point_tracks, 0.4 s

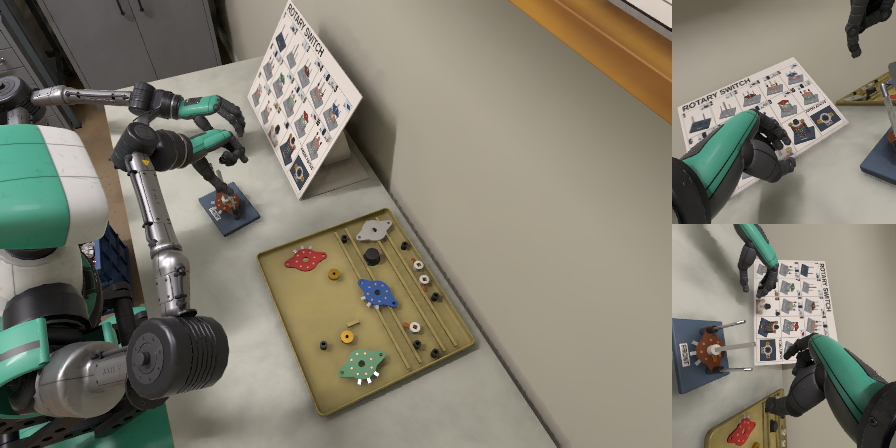R -202 -102 844, 51 53 68, 24 -84 48, 45, tips 15 5 124, 15 88 125, 6 44 74, -10 40 66, -22 39 59. L -253 -220 1039, 62 57 53, -78 46 42, 20, tips 15 -30 124, 21 -64 125, 4 -65 125, -12 -65 122, -27 -67 109. Base. Camera 806, 2 -58 -82
0: (190.5, 131.9, 0.762)
1: (228.9, 185.4, 0.828)
2: (240.3, 159.9, 0.860)
3: (0.015, 0.005, 0.124)
4: (0.015, 0.088, 0.125)
5: (0.006, 0.044, 0.074)
6: (-0.010, 0.040, 0.066)
7: (-0.022, 0.039, 0.059)
10: (194.0, 98.8, 0.975)
11: (227.5, 138.5, 1.047)
12: (238.4, 129.6, 1.031)
13: (0.015, -0.030, 0.124)
14: (0.021, -0.064, 0.125)
15: (0.004, -0.065, 0.125)
16: (-0.012, -0.065, 0.122)
17: (-0.027, -0.067, 0.109)
base: (0.000, 0.000, 0.000)

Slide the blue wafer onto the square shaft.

0: (212.7, 135.6, 0.752)
1: (240.2, 192.7, 0.822)
2: (258.2, 168.4, 0.848)
5: (0.006, 0.043, 0.073)
7: (-0.021, 0.039, 0.059)
10: (194.0, 98.6, 0.975)
11: (227.6, 138.3, 1.047)
12: (238.5, 129.4, 1.030)
13: (0.015, -0.029, 0.124)
15: (0.004, -0.064, 0.125)
